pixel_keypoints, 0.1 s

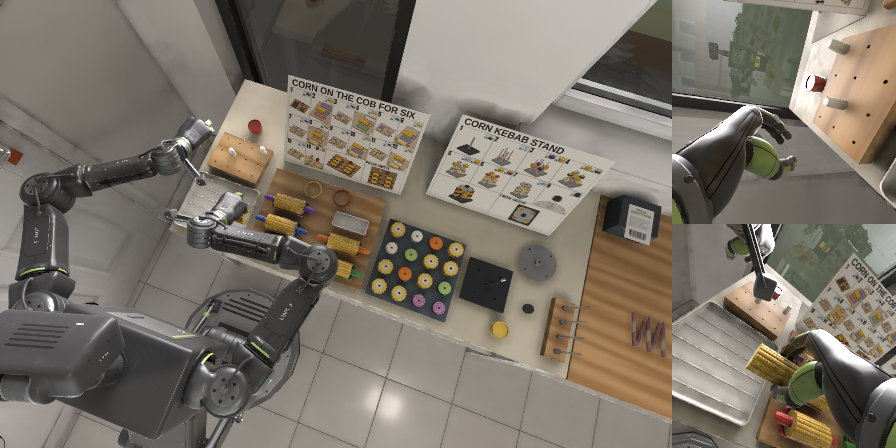R -309 -33 1088, -3 24 97, 33 -91 23, 39, tips 15 20 124, 23 74 125, 6 74 125, -10 41 57, -22 42 51. L -433 -283 1157, -33 -25 91, -69 72 -5, 27, tips 15 -26 125, 24 -68 126, 6 -68 126, -10 -41 66, -21 -39 59. Base. Camera 1159, 0 -26 -96

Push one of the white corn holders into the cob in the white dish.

R406464496412492498418473495t502522495i499489498m499490497r499501500l500500500 L375380505365379497379362498t500500500i500500500m500500500r500500500l500500500 B500500500
